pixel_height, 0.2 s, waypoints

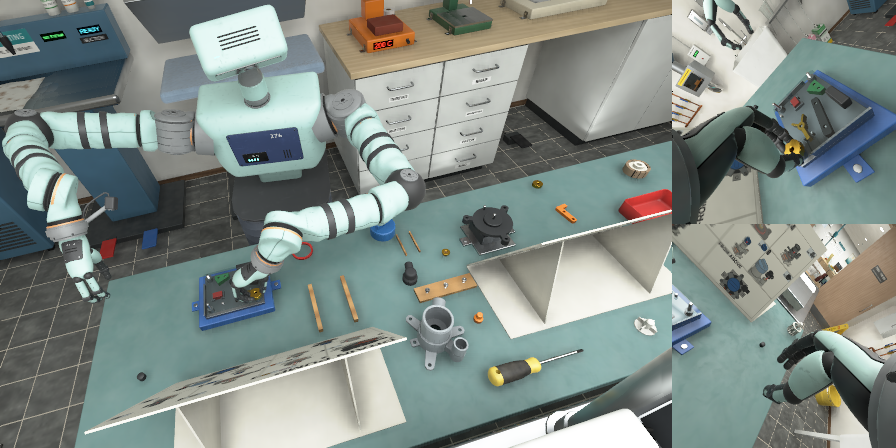R -519 585 400, 0 100 0, 25 0 -97, 35, tips 12 16 105, 18 63 105, 3 63 106. L -237 679 423, 0 100 0, 94 0 33, 15, tips 16 -23 104, 18 -52 106, 4 -48 105. Base. Camera 738, -6 74 67, 100 8 0

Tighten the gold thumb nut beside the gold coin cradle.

R104284153500500500499t500500500i500500500m500500500 L253291058501524500486t496462480i498530483m501508496 B500500500
